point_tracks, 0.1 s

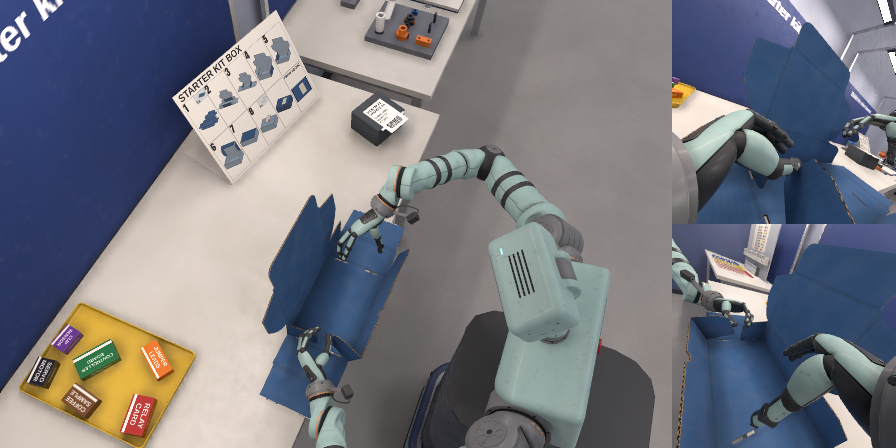R 63 71 1376, -2 84 55, -95 15 -27, 81, tips 13 -9 103, 18 86 105, 3 89 105. L -33 259 1320, 38 -68 63, 87 50 1, 17, tips 12 -25 104, 17 -53 106, 3 -55 106. Base. Camera 2137, 0 -51 -86
0: (363.1, 210.5, 1.310)
1: (379.8, 248.8, 1.390)
2: (341.1, 255.6, 1.362)
3: (0.013, -0.009, 0.103)
4: (0.018, 0.086, 0.105)
5: (0.003, 0.089, 0.105)
10: (299.7, 377.0, 1.244)
11: (328.0, 337.3, 1.320)
12: (314.3, 329.5, 1.319)
13: (0.012, -0.025, 0.104)
14: (0.017, -0.053, 0.106)
15: (0.003, -0.055, 0.106)
base: (0.000, 0.000, 0.000)

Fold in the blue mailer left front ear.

0: (366.3, 196.6, 1.340)
1: (382.4, 239.7, 1.404)
2: (343.5, 242.8, 1.381)
3: (0.013, -0.010, 0.104)
4: (0.017, 0.090, 0.104)
5: (0.003, 0.090, 0.105)
10: (298.9, 377.6, 1.252)
11: (327.6, 338.2, 1.326)
12: (313.5, 330.4, 1.327)
14: (0.018, -0.054, 0.106)
15: (-0.001, -0.056, 0.107)
